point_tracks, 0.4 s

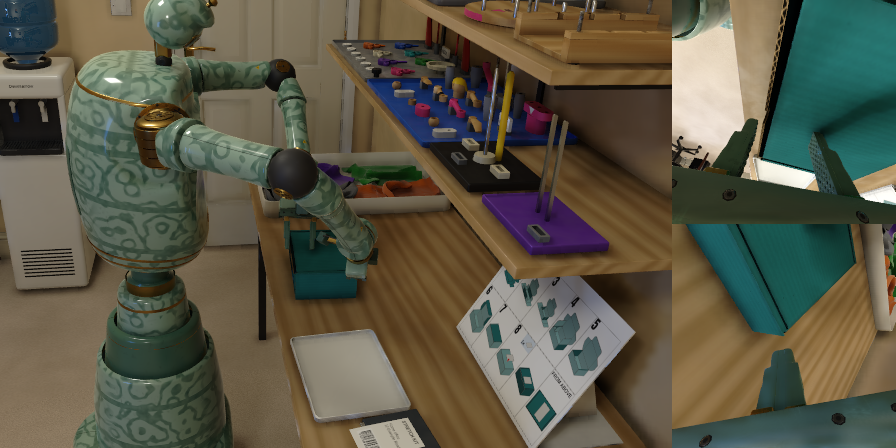R 58 104 1709, 6 35 94, 12 -93 34, 0. L -96 56 1845, -2 99 -11, 99 3 17, 54. Base. Camera 1689, 4 -90 -43
0: (357.3, 250.5, 1.597)
1: (358.3, 269.6, 1.706)
2: (359.2, 261.8, 1.713)
10: (299.5, 199.0, 1.858)
11: (312.5, 244.4, 1.851)
12: (284.5, 243.6, 1.838)
base: (0.000, 0.000, 0.000)

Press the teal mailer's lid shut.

0: (356.9, 251.4, 1.592)
1: (358.3, 270.0, 1.701)
2: (359.3, 262.2, 1.708)
10: (300.1, 201.4, 1.861)
11: (311.8, 247.1, 1.854)
12: (283.9, 245.6, 1.841)
